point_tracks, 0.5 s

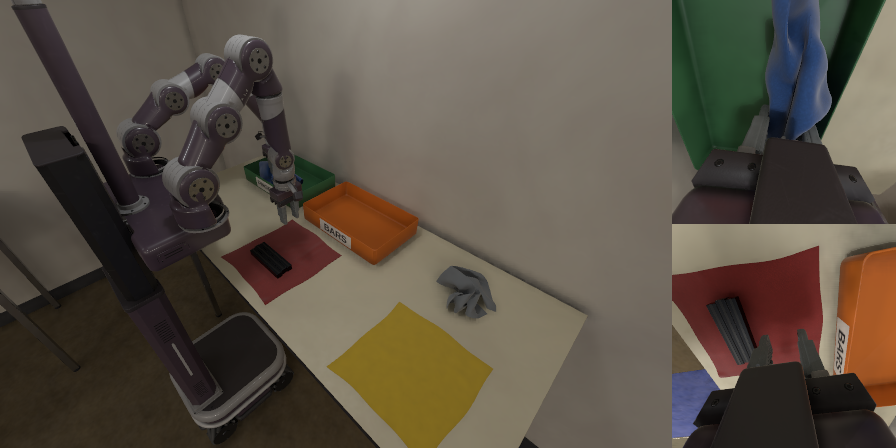R -157 -24 1074, 2 78 63, 72 -45 53, 38. L -252 -237 1385, 3 78 62, -73 44 -53, 40. Base. Camera 760, -3 -78 -62
0: (284.3, 185.6, 0.998)
1: (281.6, 219.6, 1.058)
2: (295.3, 212.1, 1.089)
10: (273.1, 142.7, 1.311)
11: (271.4, 171.0, 1.370)
12: (282.7, 166.2, 1.401)
base: (0.000, 0.000, 0.000)

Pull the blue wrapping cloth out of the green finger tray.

0: (284.4, 185.6, 0.998)
1: (281.6, 219.6, 1.058)
2: (295.3, 212.1, 1.089)
10: (271.0, 132.5, 1.277)
11: (270.0, 161.8, 1.337)
12: (280.5, 157.5, 1.365)
